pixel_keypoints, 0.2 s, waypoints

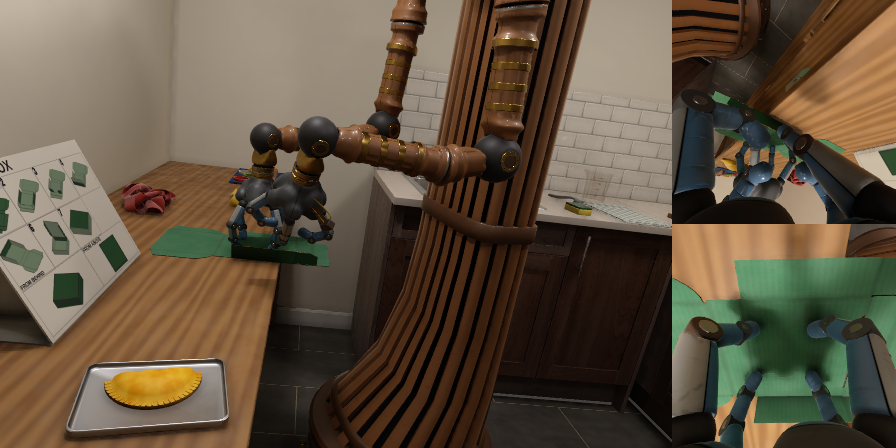R -220 46 1325, -13 95 28, 73 28 -63, 99, tips 0 -60 179, 58 -1 178, 3 59 178, -61 -3 178. L -121 35 1110, -30 72 62, -15 61 -78, 15, tips 0 0 179, 35 0 132, 0 -34 132, -34 0 132. Camera 1297, 13 -95 -28

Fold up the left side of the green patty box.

R424465502407516506436538499t500498501i512493501m502512501r492500501 L455446487442518480447502487i499500500m500500500r500500500
